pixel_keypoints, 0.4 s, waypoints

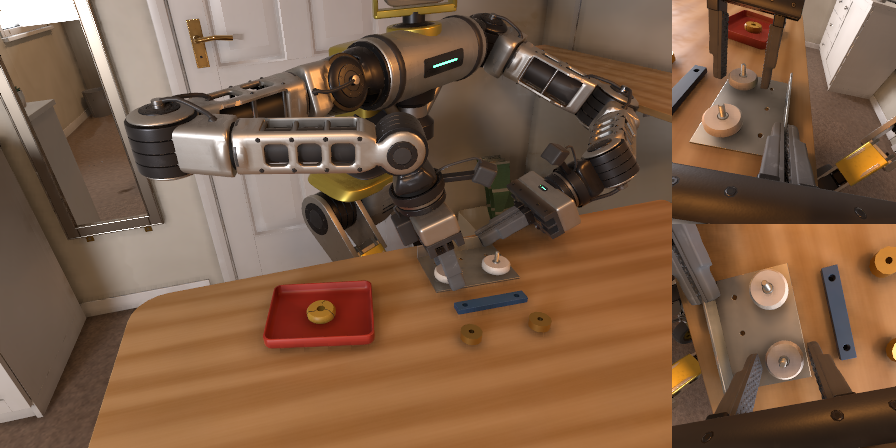R 160 63 629, 41 76 51, 15 49 -86, 50. L 236 18 691, -84 52 15, -15 -49 86, 3. Base. Camera 1189, -9 -86 -51

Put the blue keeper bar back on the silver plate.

R585456493603536493620578492 L717454499646511496651520502 B500500500
